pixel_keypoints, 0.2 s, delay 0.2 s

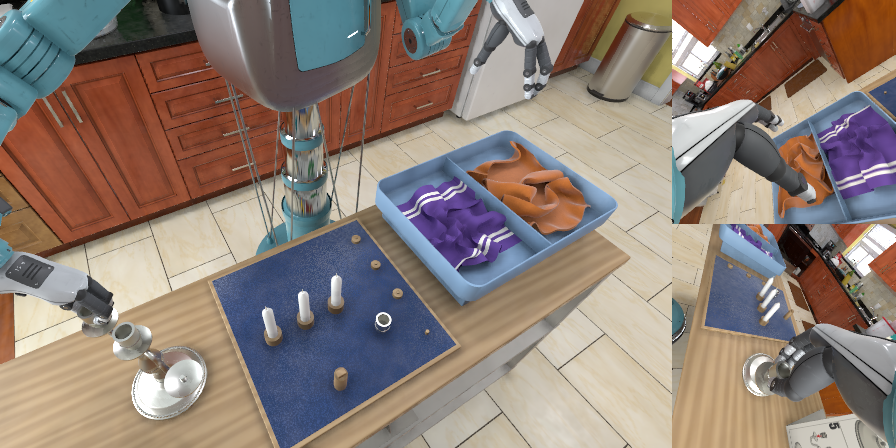R -382 135 574, -1 65 76, 99 13 -10, 20, tips 17 30 123, 24 65 124, 6 66 124. L 310 -270 693, -2 66 75, -70 -55 46, 96, tips 15 12 123, 21 -106 124, 4 -106 125. Base. Camera 713, 2 -66 -75

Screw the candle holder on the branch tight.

R209562497250620503257635492t503536483i498483495m499481492 L690179500 B500500500
